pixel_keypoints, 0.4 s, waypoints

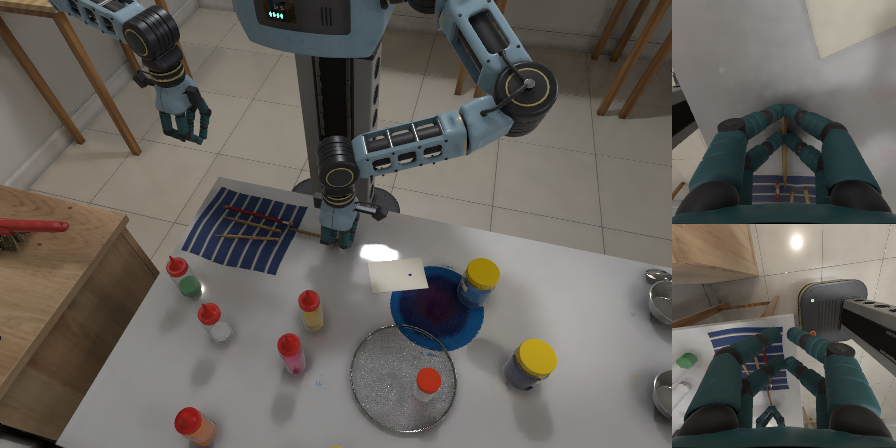R -299 -187 879, 4 60 80, 39 -75 54, 6, tips 19 -11 131, 19 11 131, -19 7 130, -19 -7 130. L 10 29 873, 4 59 81, -32 77 -55, 0, tips 19 6 131, 19 -6 130, -19 -7 131, -19 7 130. Base. Camera 735, -4 -59 -80

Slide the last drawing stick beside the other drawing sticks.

R337292500353371500360359500i500501500m500499499r500501500 L485459510487519509490507509t500500500i500502500m500502500r500499500 B500500500
